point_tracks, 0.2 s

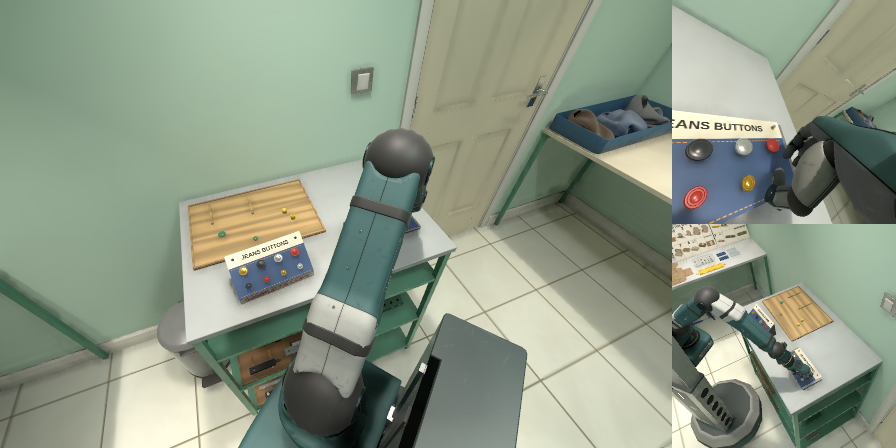R 231 -15 997, 0 69 72, 42 -66 63, 11, tips 18 28 107, 18 66 108, 6 43 74. Base. Head -60 46. Camera 748, 0 -70 -72
0: (410.0, 191.1, 0.911)
1: (402.3, 221.7, 0.987)
2: (404.8, 215.7, 1.007)
3: (0.018, 0.028, 0.107)
4: (0.018, 0.066, 0.108)
5: (0.006, 0.043, 0.074)
base: (0.000, 0.000, 0.000)
head: (-1.049, 0.800)

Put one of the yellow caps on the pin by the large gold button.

0: (396.0, 187.4, 0.911)
1: (389.7, 218.4, 0.987)
2: (391.9, 212.2, 1.007)
4: (0.018, 0.065, 0.108)
